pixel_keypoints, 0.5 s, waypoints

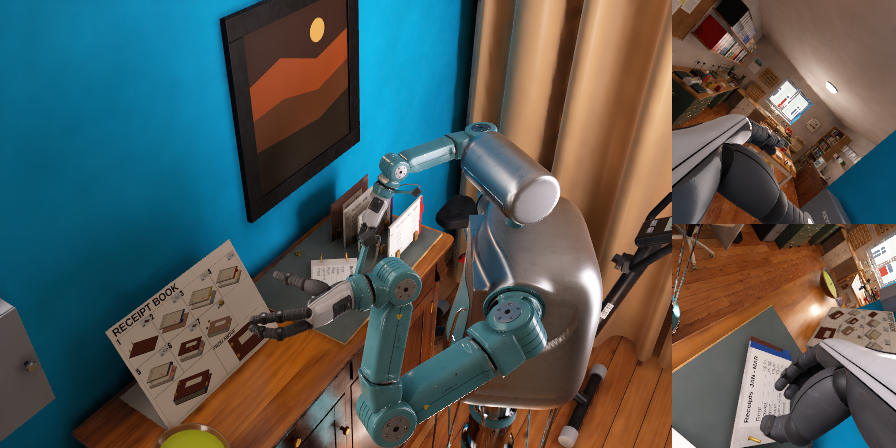R 103 30 1932, -10 60 80, -54 64 -55, 32, tips 15 24 124, 21 70 125, 4 70 125. L -110 123 1072, -97 -12 21, 24 -58 78, 96, tips 15 12 123, 21 -106 124, 4 -106 125. Base. Camera 1339, -3 -81 -59

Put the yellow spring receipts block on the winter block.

R536429538541473525527480530t500500500i500500500m500500500 L503625499444577499421647499 B500499500
